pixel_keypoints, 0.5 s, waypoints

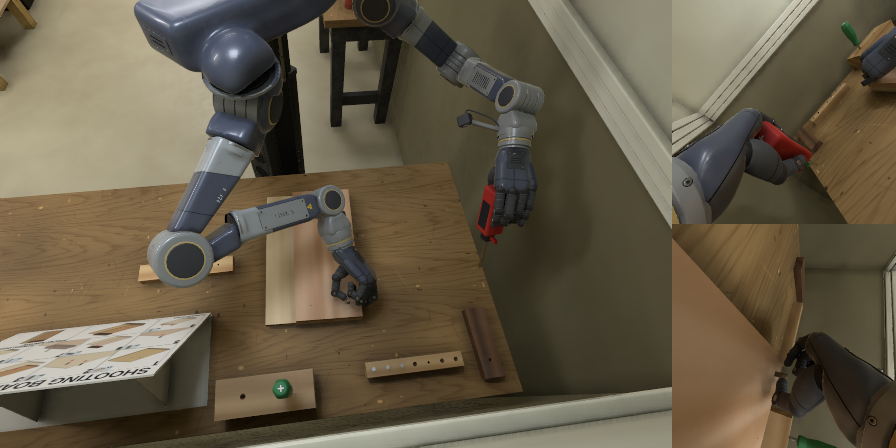R 30 181 777, -27 94 21, 94 30 -13, 10, tips 17 29 107, 18 65 108, 7 44 74, -10 40 66, -21 39 59. L 335 -20 733, 1 81 58, 20 -57 80, 31, tips 32 -24 123, 17 -72 125, 4 -67 124, -12 -62 121, -27 -85 110. Base. Camera 819, 2 -46 -89

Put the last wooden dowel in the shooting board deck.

R522568412504614492520622491i500500500m500500500r500500500l500500500 L672407499655477492657492508t491460483i503528491m501513494r500500500l500500500 B500500500
